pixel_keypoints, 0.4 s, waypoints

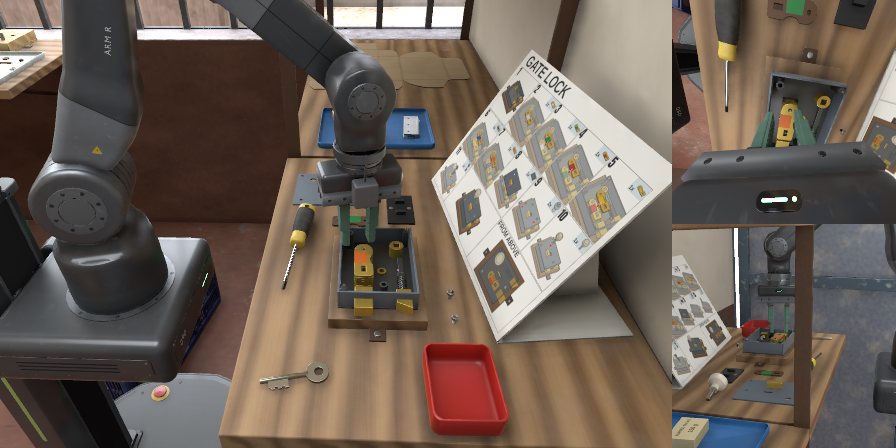R 33 15 737, 1 80 60, 98 -13 16, 28. Camera 537, -1 -80 -60

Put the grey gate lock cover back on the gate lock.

R508365619497471597518453619
